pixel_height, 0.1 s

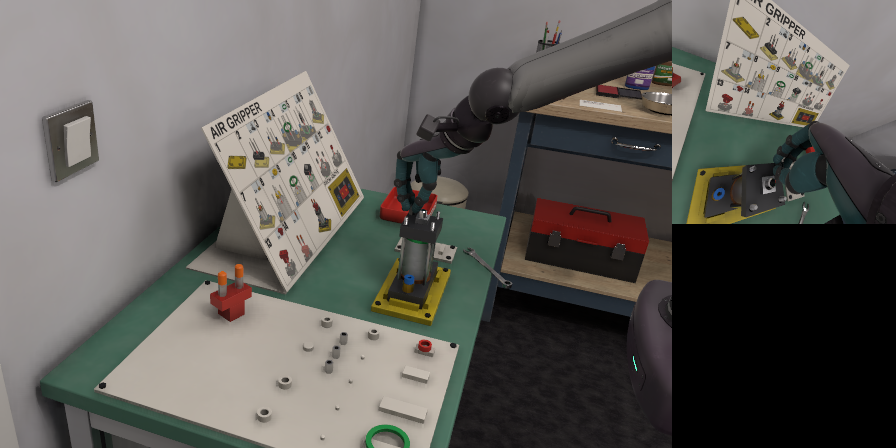R 154 439 944, 0 100 0, -62 0 78, 0, tips 17 39 124, 24 54 125, 6 53 125, -10 41 57, -22 42 52. Base. Camera 588, 3 46 89, 100 -6 0

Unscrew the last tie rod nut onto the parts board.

R413203149500472500500t498507498i499497499m500497498r500502499l501500500 B500500500
